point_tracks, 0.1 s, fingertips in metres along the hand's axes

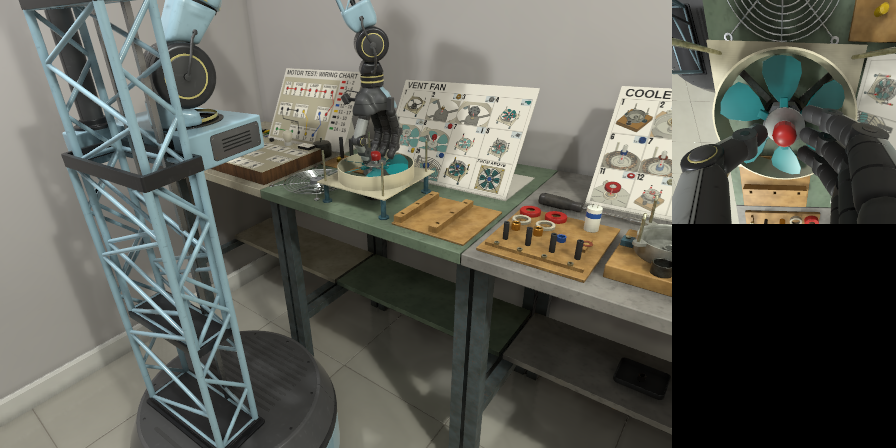R 106 -196 1244, 7 89 44, 69 -37 63, 41, tips 0 -34 176, 30 31 178, 0 31 178, -30 31 178. Camera 1322, -8 -89 -45
0: (372.2, 106.9, 1.190)
1: (366.5, 154.2, 1.225)
2: (380.7, 148.2, 1.263)
3 thumb: (0.000, -0.034, 0.176)
4 index: (0.030, 0.031, 0.178)
5 middle: (0.000, 0.031, 0.178)
6 ring: (-0.030, 0.031, 0.178)

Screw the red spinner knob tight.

0: (372.2, 106.9, 1.190)
1: (368.3, 153.4, 1.229)
2: (379.0, 148.9, 1.258)
3 thumb: (0.000, -0.025, 0.176)
4 index: (0.030, 0.022, 0.178)
5 middle: (0.000, 0.022, 0.178)
6 ring: (-0.030, 0.022, 0.178)
